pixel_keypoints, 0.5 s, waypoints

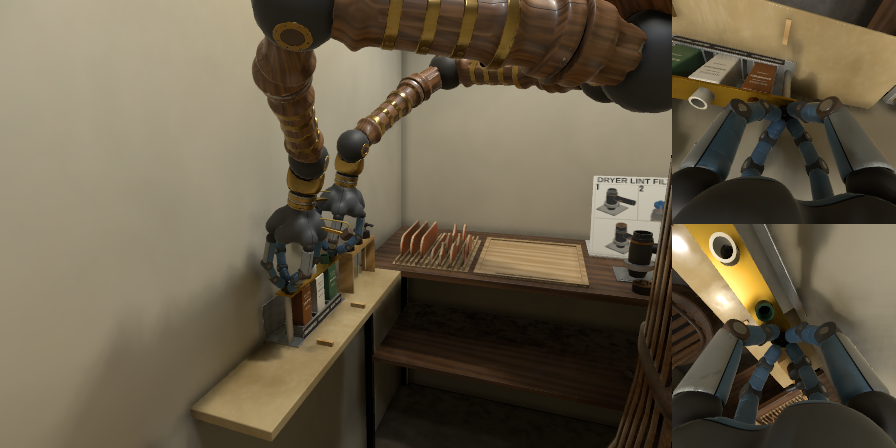R -9 62 1260, -18 91 36, 13 -34 93, 19, tips 0 -23 179, 17 0 176, 1 16 175, -19 1 176. L -107 126 1039, -18 91 36, 53 40 -75, 11, tips 0 20 178, 16 -3 174, -1 -11 172, -18 1 177. Base. Camera 552, -4 -96 -27

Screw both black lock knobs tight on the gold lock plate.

R503472501494538496496529503t500498500i503501500m498503500r496499500 L458510501455590495446575505t500504499i505500501m499488504r492500502 B500500500
